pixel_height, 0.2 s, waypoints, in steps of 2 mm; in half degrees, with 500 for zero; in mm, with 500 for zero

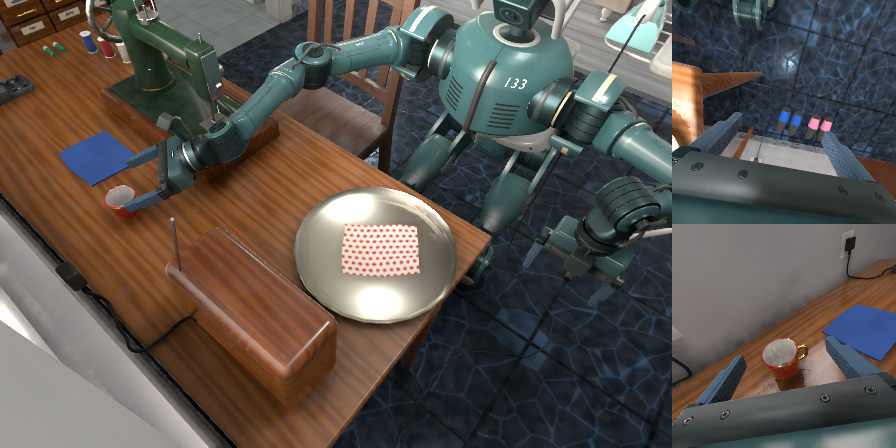R -394 634 579, -91 32 -24, -25 0 97, 110. L 412 662 384, 0 100 0, 76 0 -65, 110. Camera 1467, 1 80 61, 100 -1 0

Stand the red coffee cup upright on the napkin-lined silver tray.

R127186412500500500500 L560278403
